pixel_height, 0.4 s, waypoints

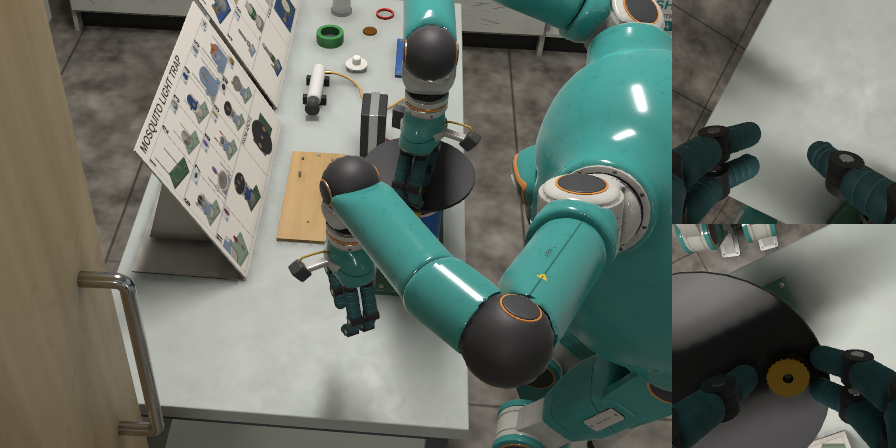R 129 924 1038, 0 100 0, -44 0 -90, 33, tips 0 -26 146, 12 25 147, -12 24 147. L 24 989 851, 0 100 0, -40 0 92, 30, tips 0 24 145, 12 -23 146, -12 -23 146. Base. Camera 1140, 1 69 72, 100 -1 0

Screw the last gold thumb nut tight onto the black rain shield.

R416187216500396500501t500500500i500500500m500501500 L346311151500500500501t500500500i500500500m500500500 B500500500
